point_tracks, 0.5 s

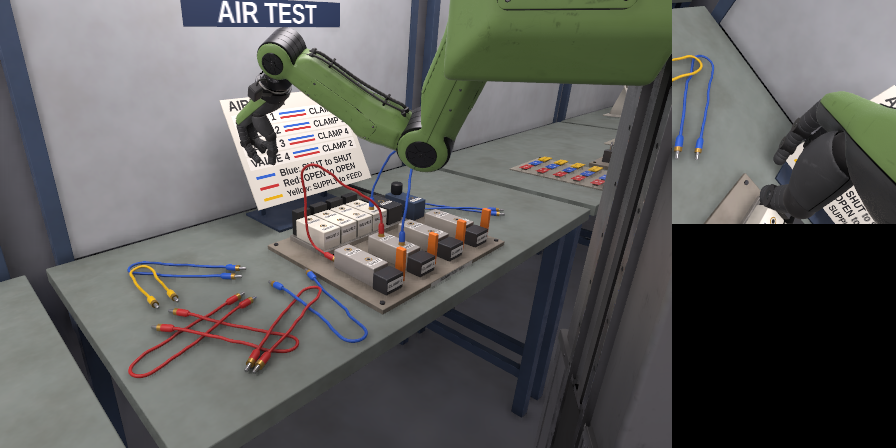R -143 -137 923, 20 82 53, -80 -18 58, 8, tips 20 27 124, 21 66 125, 6 33 91, -12 81 121. Base. Camera 1361, 0 -92 -39
0: (246.0, 97.8, 0.859)
1: (269.2, 155.9, 0.915)
2: (259.3, 154.6, 0.931)
3: (0.020, 0.027, 0.124)
4: (0.021, 0.066, 0.125)
5: (0.006, 0.033, 0.091)
6: (-0.012, 0.081, 0.121)
base: (0.000, 0.000, 0.000)

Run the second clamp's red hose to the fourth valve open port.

0: (242.9, 104.9, 0.850)
1: (274.8, 155.6, 0.921)
2: (263.0, 156.7, 0.933)
4: (0.021, 0.066, 0.126)
